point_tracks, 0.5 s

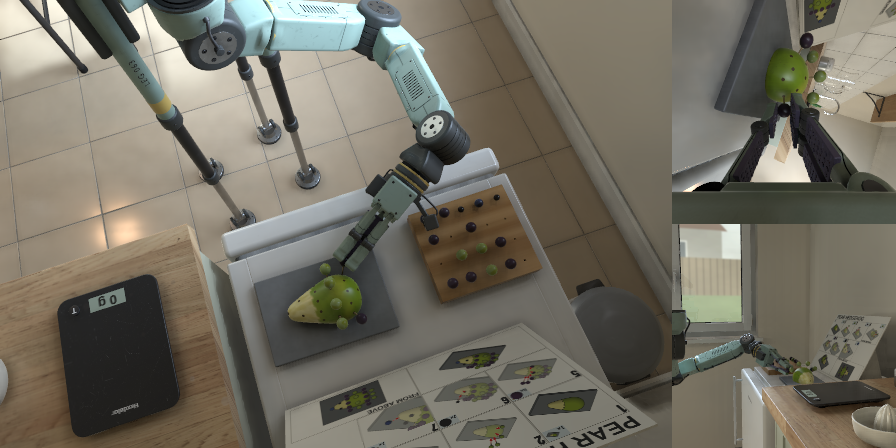R 24 51 820, -61 78 11, -13 4 -99, 16. Base. Camera 1699, -6 -32 -94
0: (393.8, 197.5, 0.807)
1: (350.3, 252.4, 0.838)
2: (348.1, 254.5, 0.803)
base: (0.000, 0.000, 0.000)

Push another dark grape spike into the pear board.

0: (392.6, 202.9, 0.808)
1: (349.1, 257.6, 0.837)
2: (347.2, 259.7, 0.806)
